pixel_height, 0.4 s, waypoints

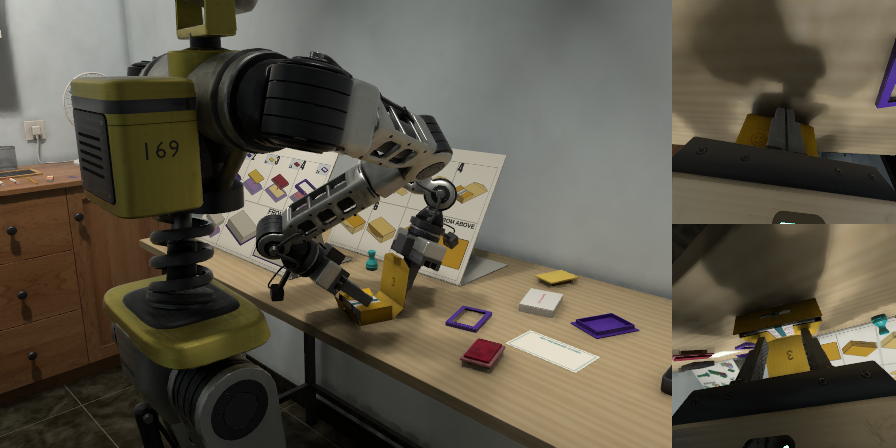R 39 420 1010, 71 64 31, -40 0 92, 46. L 119 435 1042, -38 91 -16, 40 0 -92, 1. Base. Camera 461, 0 27 96, 100 1 0

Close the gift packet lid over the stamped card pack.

R357294039499500501500 L391294028502500495505 B500500500
